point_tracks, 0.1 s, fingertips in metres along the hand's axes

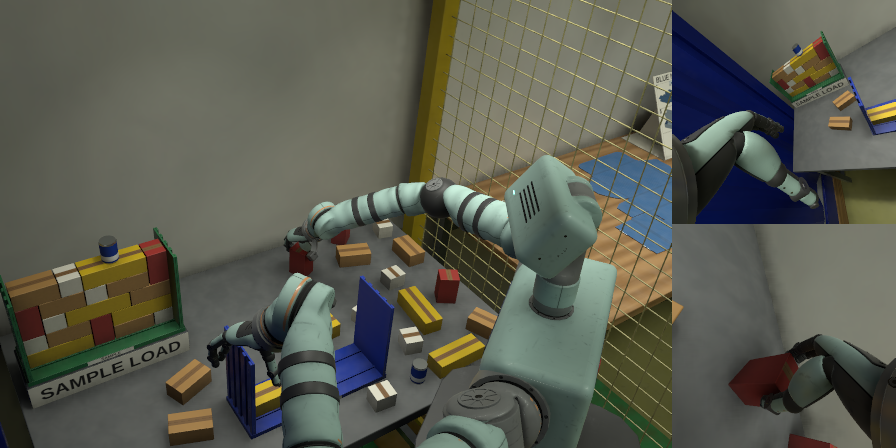R -92 78 1834, 11 63 77, -85 -34 40, 45, tips 12 10 105, 18 68 105, 4 68 105. L -134 218 1045, -5 81 58, 91 28 -31, 81, tips 13 10 103, 18 -89 104, 3 -90 105. Base. Camera 1188, 5 -82 -58
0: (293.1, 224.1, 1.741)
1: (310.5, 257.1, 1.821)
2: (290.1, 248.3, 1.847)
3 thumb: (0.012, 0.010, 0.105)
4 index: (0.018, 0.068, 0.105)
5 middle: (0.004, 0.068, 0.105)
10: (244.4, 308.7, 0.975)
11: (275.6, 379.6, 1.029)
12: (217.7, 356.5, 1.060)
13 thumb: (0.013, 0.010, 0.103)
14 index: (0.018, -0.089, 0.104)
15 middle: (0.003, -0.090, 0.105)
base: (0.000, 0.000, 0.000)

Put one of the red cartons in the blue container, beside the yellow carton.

0: (293.0, 217.7, 1.723)
1: (308.1, 250.3, 1.805)
2: (292.3, 243.4, 1.825)
3 thumb: (0.014, 0.028, 0.101)
4 index: (0.017, 0.057, 0.104)
5 middle: (0.003, 0.061, 0.104)
10: (244.0, 308.6, 0.976)
11: (275.2, 379.5, 1.029)
12: (217.3, 356.4, 1.061)
